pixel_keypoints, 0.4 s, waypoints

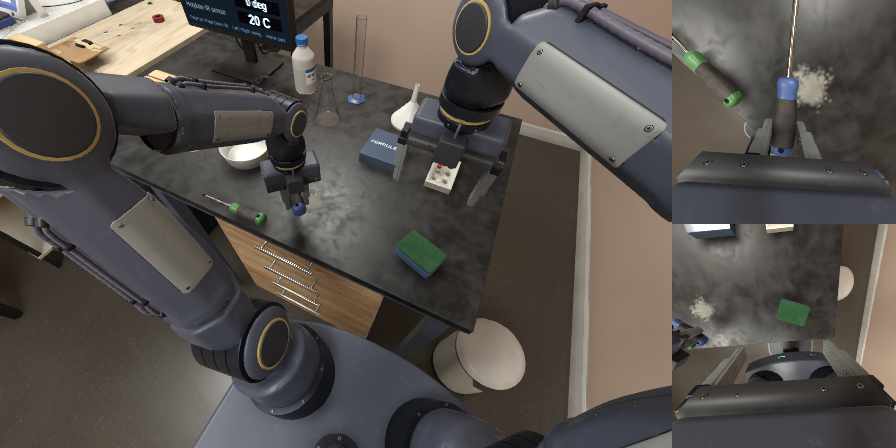R 156 -64 451, 0 56 83, 89 38 -25, 110. L -91 -52 657, 0 56 83, 95 -26 17, 32. Camera 593, 0 -55 -83

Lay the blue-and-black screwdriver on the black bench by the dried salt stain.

R625340500559418500639460500 L462418506472473499464474513
